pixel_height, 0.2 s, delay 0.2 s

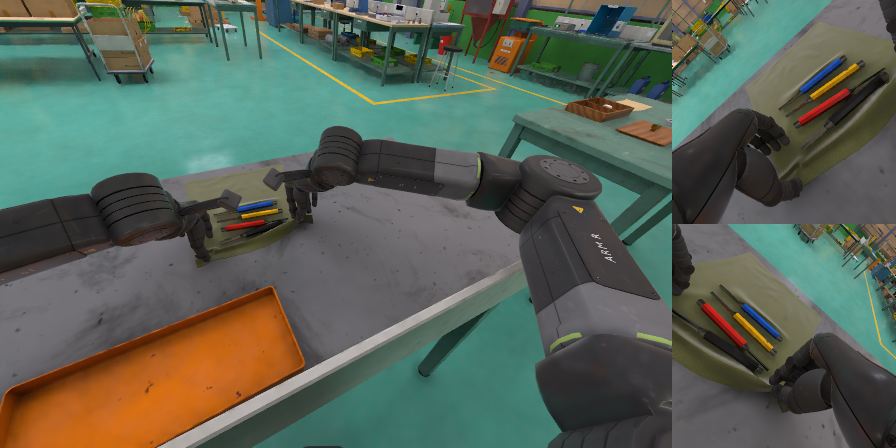R -62 391 443, -5 100 0, -54 -3 84, 0, tips 16 39 124, 25 48 125, 3 46 125, -12 47 122, -28 49 110. L -240 405 350, 3 100 5, 32 4 -95, 46, tips 15 -16 124, 21 -77 125, 4 -77 125, -13 -78 122, -28 -80 109. Base. Camera 427, 4 69 73, 100 -6 0

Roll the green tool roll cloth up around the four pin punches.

R297212035500500500501t502526488i494487494m502493496r500500500l500501500 L207246012500500500499t500500500i500500500m500500500r500500500l500500500 B500500500
